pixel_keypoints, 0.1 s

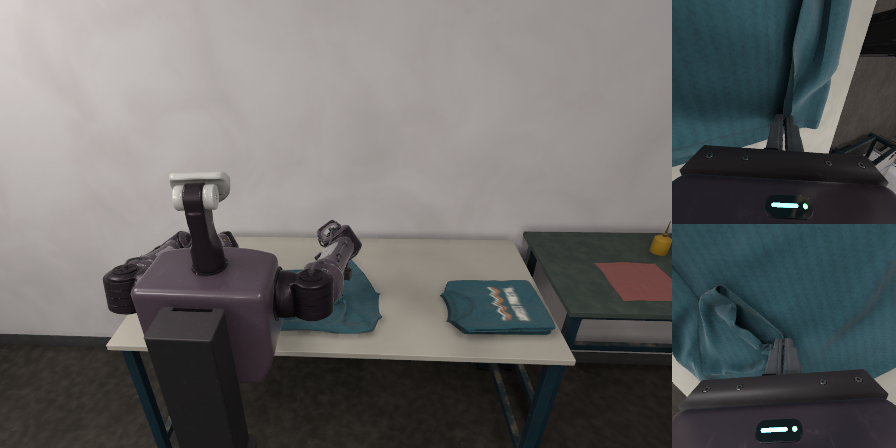R 15 272 1713, 2 90 43, 33 -41 85, 2. L -467 323 1657, -1 100 1, -8 1 -100, 3. Base. Camera 1123, -3 -87 -50

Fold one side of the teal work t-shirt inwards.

R502563500502604503503601498 L377579500374628497378625503 B500500500
